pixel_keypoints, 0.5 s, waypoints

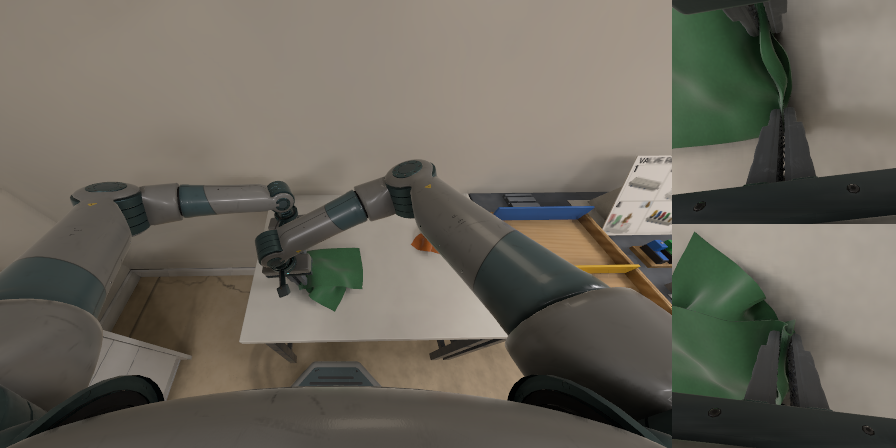R -114 188 742, 13 51 85, -99 10 9, 11. L -122 104 805, 13 70 71, -99 10 9, 3. Base. Head 0 52. Camera 719, 0 -61 -79

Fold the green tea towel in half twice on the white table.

R452558467466578473460579471 L456500472463536474467535475 B500500500 E500500
